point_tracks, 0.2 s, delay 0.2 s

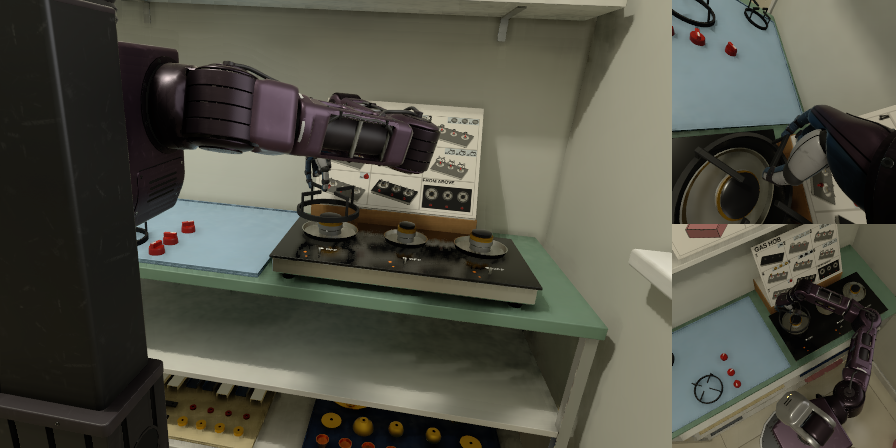R -44 -94 1038, 2 97 24, -58 -19 79, 31, tips 13 10 105, 14 69 105, 5 38 53, -9 36 47, -18 35 42. Base. Camera 417, 6 -94 -33
0: (315.3, 133.5, 1.010)
1: (322.7, 185.5, 1.018)
2: (311.1, 183.1, 1.059)
3: (0.013, 0.010, 0.105)
4: (0.014, 0.069, 0.105)
5: (0.005, 0.038, 0.053)
6: (-0.009, 0.036, 0.047)
7: (-0.018, 0.035, 0.042)
base: (0.000, 0.000, 0.000)

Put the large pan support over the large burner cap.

0: (316.8, 143.5, 1.017)
1: (323.2, 194.5, 1.031)
2: (314.9, 192.8, 1.059)
3: (0.015, 0.036, 0.100)
4: (0.015, 0.044, 0.100)
6: (-0.009, 0.036, 0.046)
